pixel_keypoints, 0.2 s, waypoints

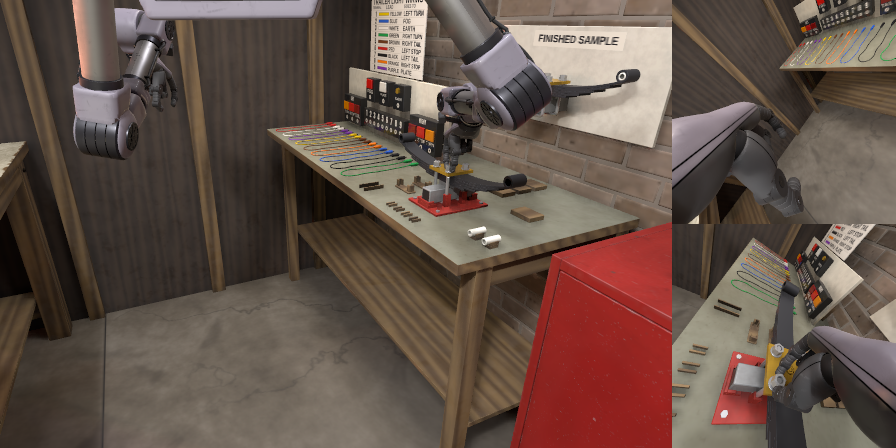R 313 -159 1232, -2 91 40, -3 -41 91, 4, tips 14 33 124, 22 60 125, 5 45 63, -12 43 56, -28 39 52. L -448 -307 1187, 1 91 42, 0 42 -91, 38, tips 15 -10 115, 24 -82 117, 5 -43 74, -11 -40 66, -27 -38 59. Base. Camera 1353, -1 -91 -41

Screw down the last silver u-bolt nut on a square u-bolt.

R619346497611413505615411494t503512496i499489496m500500500r500500500l500501499 L322253500326328503333323497t499500500i500500500m500500500r500500500l500500500 B500500500
